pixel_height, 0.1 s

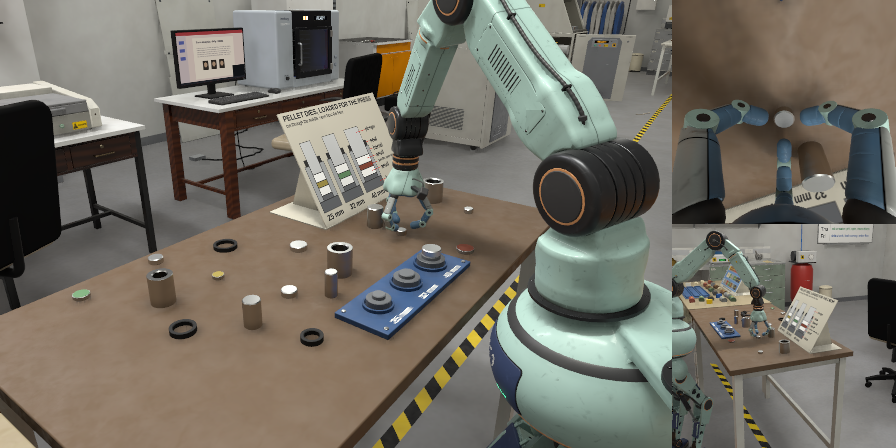R 159 493 1139, 0 100 0, -98 0 18, 40, tips 0 -27 133, 24 14 132, -24 14 133. Base. Camera 511, 0 39 92, 100 0 0

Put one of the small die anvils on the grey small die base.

R400231007500500500501t500500500i500500500m500499500
